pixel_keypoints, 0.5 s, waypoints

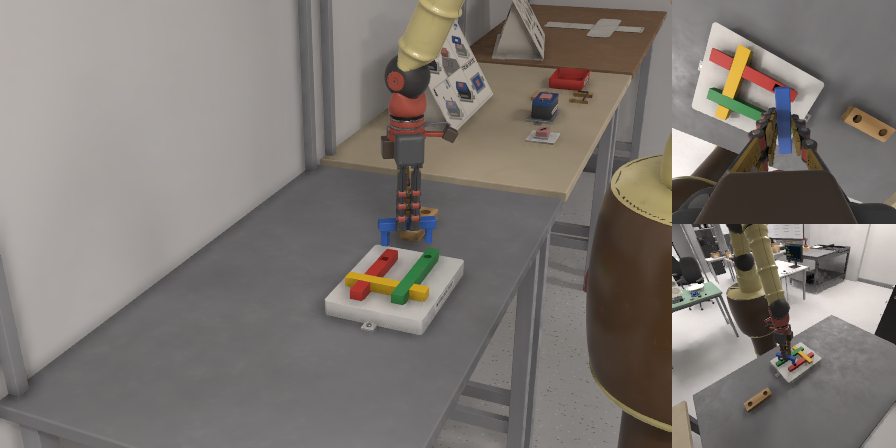R 135 -12 1642, 3 91 42, -8 -42 90, 21. Base. Camera 811, -3 -91 -42

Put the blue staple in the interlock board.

R568414494569505500567497489 B500500500
